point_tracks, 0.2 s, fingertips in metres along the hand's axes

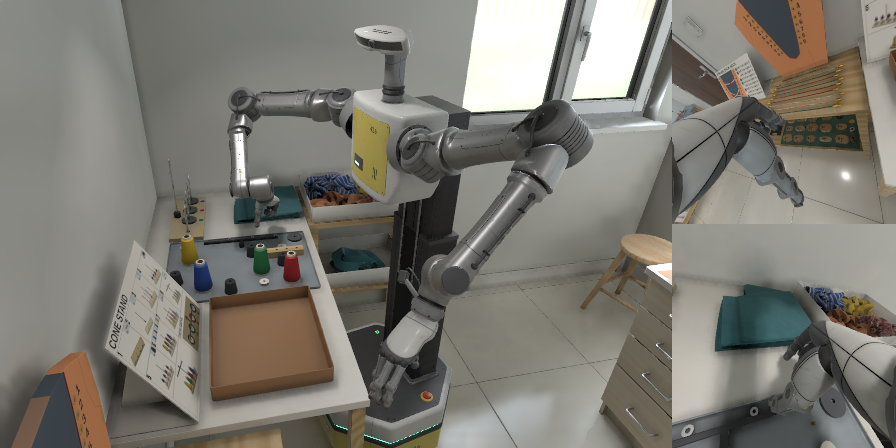R -283 -20 1822, -28 79 55, 39 -43 81, 41, tips 12 11 134, 16 90 135, 7 47 80, -11 43 71. L 119 309 958, -2 87 49, 67 -35 65, 104, tips 9 10 133, 25 -112 135, 6 -113 135, -11 -113 131. Base. Camera 948, 2 -87 -49
0: (267.5, 192.1, 1.756)
1: (257.1, 221.3, 1.797)
2: (265.3, 214.5, 1.847)
3 thumb: (0.012, 0.011, 0.134)
4 index: (0.016, 0.090, 0.135)
5 middle: (0.007, 0.047, 0.080)
6 ring: (-0.011, 0.043, 0.071)
10: (398.9, 331.2, 0.900)
11: (411.3, 359.9, 0.999)
12: (375.1, 394.6, 0.918)
13 thumb: (0.009, 0.010, 0.133)
14 index: (0.025, -0.112, 0.135)
15 middle: (0.006, -0.113, 0.135)
16 ring: (-0.011, -0.113, 0.131)
base: (0.000, 0.000, 0.000)

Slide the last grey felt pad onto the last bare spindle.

0: (280.2, 193.3, 1.743)
1: (269.9, 222.6, 1.786)
2: (278.8, 215.9, 1.835)
3 thumb: (0.013, 0.011, 0.134)
5 middle: (0.007, 0.047, 0.081)
6 ring: (-0.011, 0.044, 0.071)
10: (398.9, 330.9, 0.900)
11: (411.2, 359.7, 0.999)
12: (375.0, 394.3, 0.918)
